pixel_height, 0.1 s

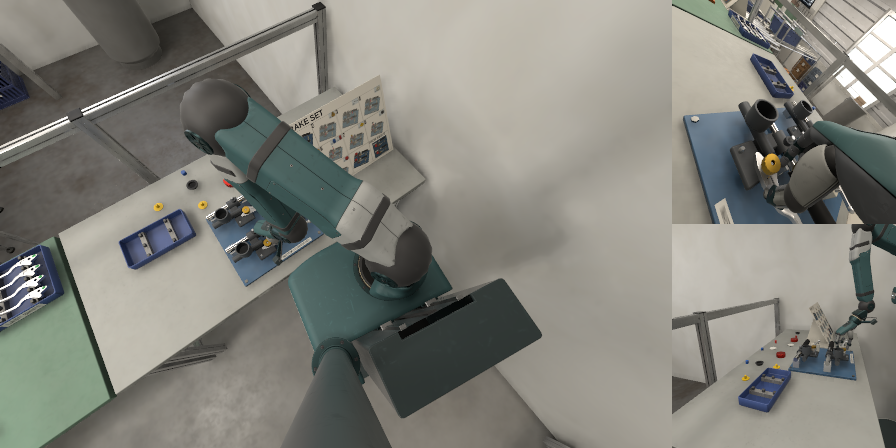R -217 844 286, 0 100 0, -88 0 48, 17, tips 15 24 124, 15 69 125, 6 43 74. Base. Head -25 68. Camera 934, 0 93 37, 100 0 0

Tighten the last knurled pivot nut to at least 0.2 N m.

R265237090500499500501t500501500i500501500m500500500 B500500500
